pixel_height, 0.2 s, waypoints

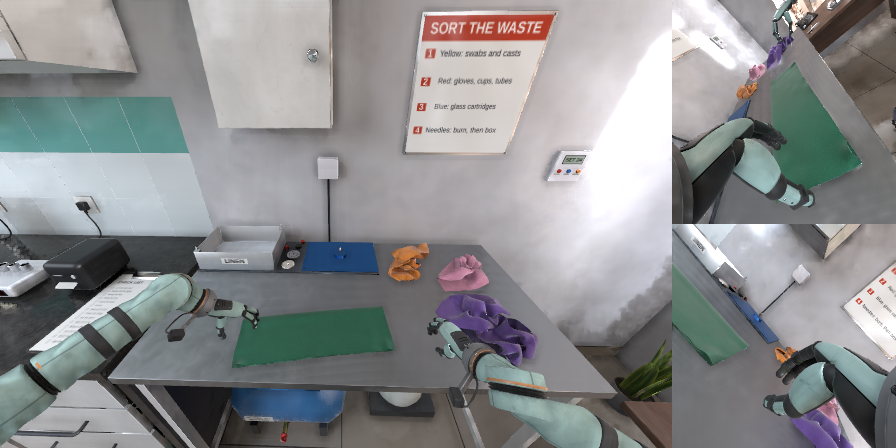R 246 523 337, -7 90 42, -16 -43 89, 26, tips 13 20 105, 18 59 105, 3 59 105. L -259 543 381, 3 100 1, -92 3 -40, 67, tips 13 1 105, 18 -78 105, 3 -79 105. Base. Head 2 27. Camera 600, 0 50 87, 100 0 0

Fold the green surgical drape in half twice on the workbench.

R435340078500500500501t500499500i500500500 L244328048500517500483t500489500i500506500m500511500 B500500500
